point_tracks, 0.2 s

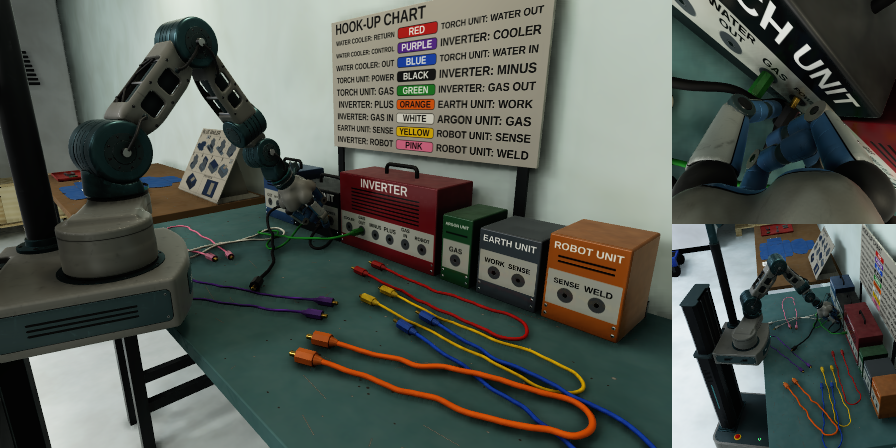R -44 -9 1207, 53 63 57, 59 21 -78, 18, tips 0 -17 158, -14 0 124, 0 20 160, 24 0 96. Base. Camera 391, -2 -96 -28
0: (294.0, 191.0, 1.138)
1: (315.3, 218.4, 1.221)
2: (323.1, 221.3, 1.192)
3: (0.000, -0.017, 0.158)
4: (-0.014, 0.000, 0.124)
5: (0.000, 0.020, 0.160)
6: (0.024, 0.000, 0.096)
base: (0.000, 0.000, 0.000)

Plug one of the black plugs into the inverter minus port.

0: (297.1, 190.4, 1.143)
1: (319.9, 218.1, 1.221)
2: (324.6, 219.8, 1.202)
3: (0.000, -0.014, 0.157)
4: (-0.015, 0.000, 0.122)
5: (0.000, 0.010, 0.154)
6: (0.023, 0.000, 0.098)
